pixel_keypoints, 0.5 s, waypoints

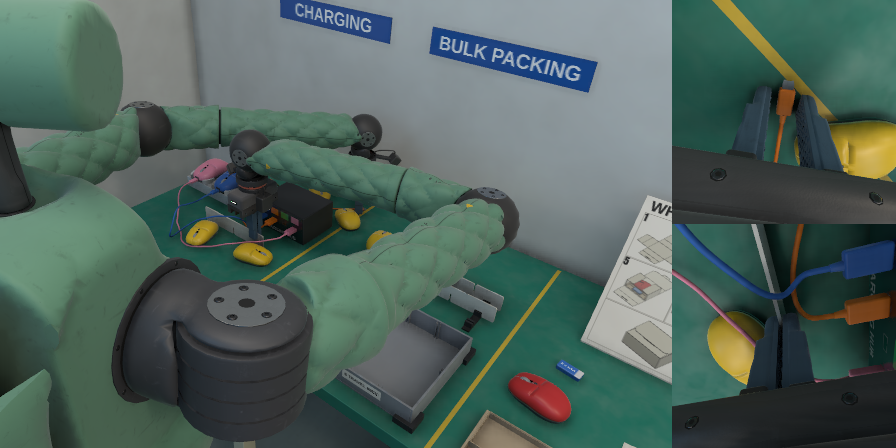R -187 20 1246, -4 83 55, 62 -41 67, 1. L 60 -46 1410, -4 83 55, -6 55 -83, 22. Base. Camera 750, 4 -83 -55

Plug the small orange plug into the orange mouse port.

R416444500416513502421509498 L524411500520478500520466500 B500500500
